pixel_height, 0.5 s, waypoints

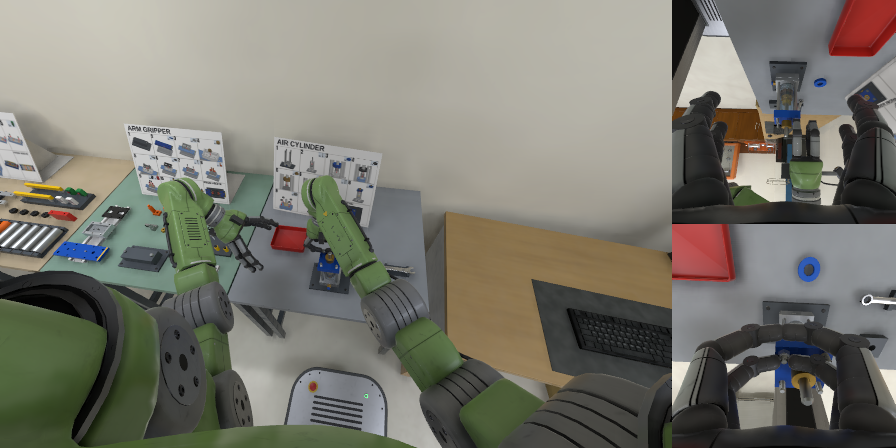R -37 686 404, 0 100 0, 100 0 -7, 0, tips 18 -6 129, 18 4 129, -18 12 130, -18 -12 131. L -216 633 378, 64 76 -10, 15 0 99, 126, tips 18 74 147, 18 -74 147, -18 -74 147, -18 74 147. Base. Camera 835, 0 81 59, 100 0 0

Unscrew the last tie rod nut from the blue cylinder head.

R320247149500421500500t500518485i500473476m500470475r500530475 L263244201 B500500500
